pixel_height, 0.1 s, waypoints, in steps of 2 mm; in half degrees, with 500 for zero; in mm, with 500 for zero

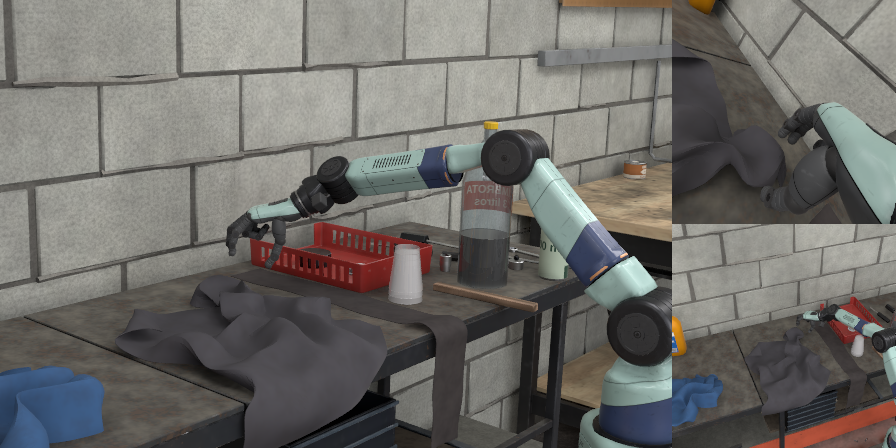R -159 525 2029, -33 94 -2, -94 -33 1, 62, tips 15 8 124, 24 85 125, 6 85 125, -10 40 66, -22 39 60. Camera 1524, 1 22 98, 100 -2 0

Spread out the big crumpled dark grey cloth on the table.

R249261491501481519501t500501500i500499500m500499500r500500500l500499500
